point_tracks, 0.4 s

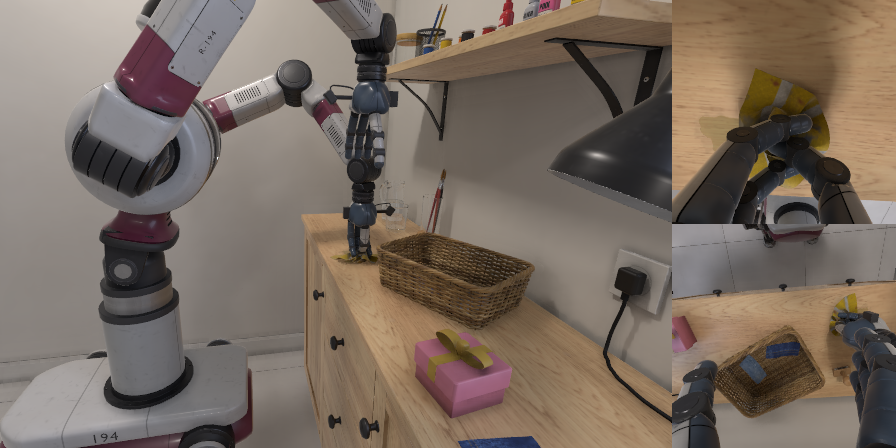R 67 -145 788, -3 96 28, -22 -28 93, 126, tips 0 -75 145, 23 74 147, 0 74 147, -23 74 147. L 69 79 1048, -3 96 28, 22 28 -94, 0, tips 0 -7 140, 23 15 139, 0 -19 152, -23 15 139. Camera 391, 3 -96 -28
0: (369.6, 95.1, 0.754)
1: (377.9, 158.8, 0.720)
2: (357.1, 151.3, 0.856)
3: (0.000, -0.075, 0.145)
4: (0.023, 0.074, 0.147)
5: (0.000, 0.074, 0.147)
6: (-0.023, 0.074, 0.147)
10: (361.4, 209.8, 1.015)
11: (360.4, 252.2, 1.039)
12: (358.4, 249.7, 1.057)
13: (0.000, -0.007, 0.140)
14: (0.023, 0.015, 0.139)
15: (0.000, -0.019, 0.152)
16: (-0.023, 0.015, 0.139)

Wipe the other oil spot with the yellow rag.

0: (369.7, 95.1, 0.755)
1: (377.9, 158.7, 0.720)
2: (357.1, 151.2, 0.857)
10: (357.4, 207.6, 1.054)
11: (356.5, 248.5, 1.078)
12: (354.6, 246.2, 1.097)
13: (0.000, -0.023, 0.127)
14: (0.023, 0.014, 0.138)
15: (0.000, 0.018, 0.136)
16: (-0.023, 0.014, 0.139)
